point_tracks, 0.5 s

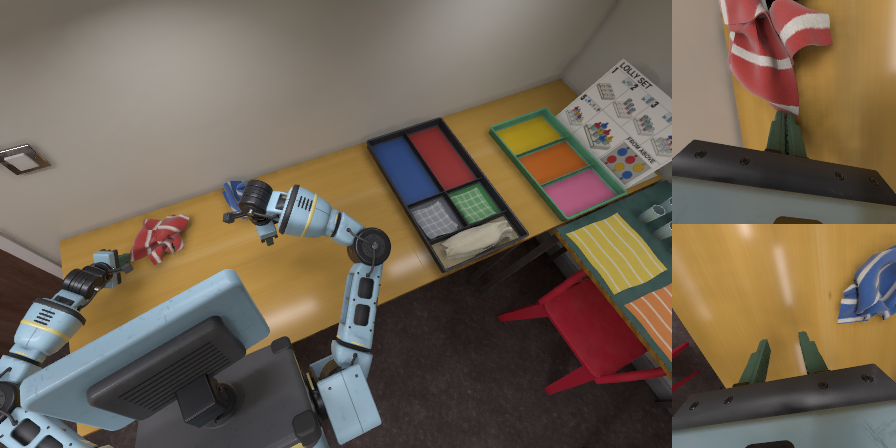R -206 33 1037, -4 46 89, -40 -82 41, 40. L -703 113 1157, -2 -26 97, -4 97 25, 2. Base. Camera 1943, 4 -46 -89
0: (260.4, 214.8, 0.931)
1: (269.5, 242.7, 1.025)
2: (263.1, 225.8, 1.050)
10: (101.9, 270.6, 1.041)
11: (125.0, 259.7, 1.160)
12: (124.2, 253.6, 1.155)
base: (0.000, 0.000, 0.000)

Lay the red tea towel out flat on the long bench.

0: (260.4, 214.7, 0.931)
1: (269.5, 242.6, 1.025)
2: (263.1, 225.8, 1.050)
10: (93.9, 284.0, 1.023)
11: (118.2, 272.4, 1.143)
12: (117.3, 265.0, 1.136)
